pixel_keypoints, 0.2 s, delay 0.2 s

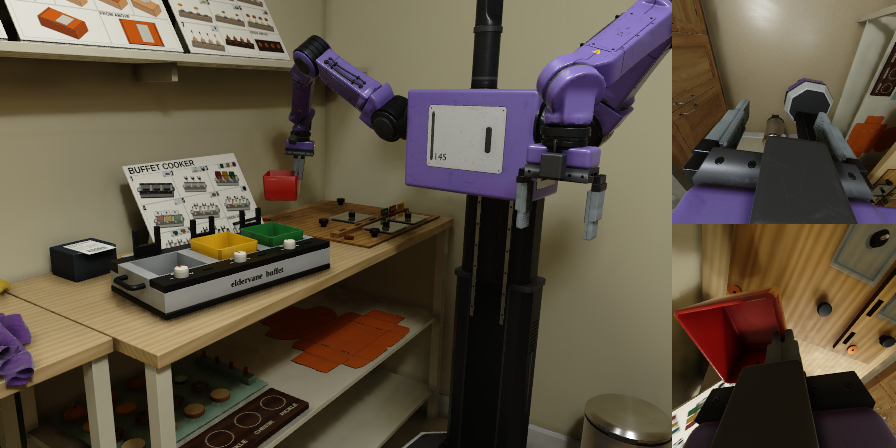R -129 -166 1901, -7 97 24, 100 8 -2, 5. L 341 2 857, -1 97 24, -74 -16 65, 94. Base. Camera 472, 1 -97 -24

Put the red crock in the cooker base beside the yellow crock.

R466364476460418476465417477 L726386499 B500500500
